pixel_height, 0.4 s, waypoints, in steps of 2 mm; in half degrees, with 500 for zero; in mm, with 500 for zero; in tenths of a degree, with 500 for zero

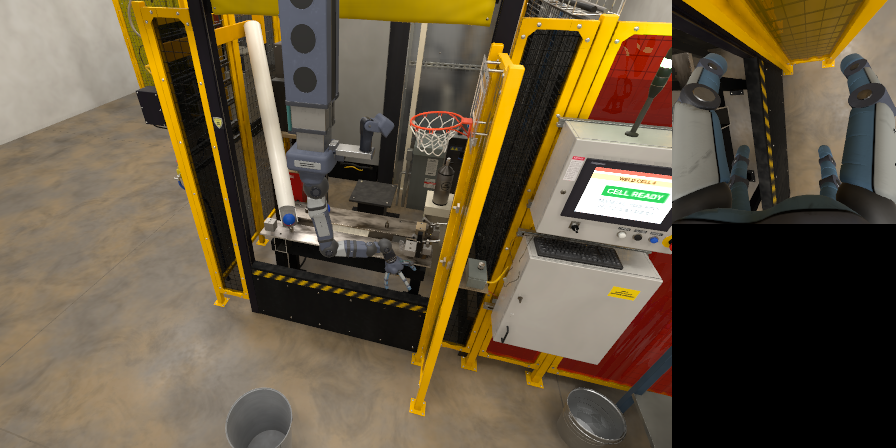R 343 1325 1313, 41 91 6, -84 40 -37, 150, tips 0 -86 147, 86 0 147, 0 86 147, -86 0 147. Base. Camera 2207, 0 60 80, 100 -1 0

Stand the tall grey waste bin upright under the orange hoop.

R382266431517467460500t500500500i500500500m500500500r500500500
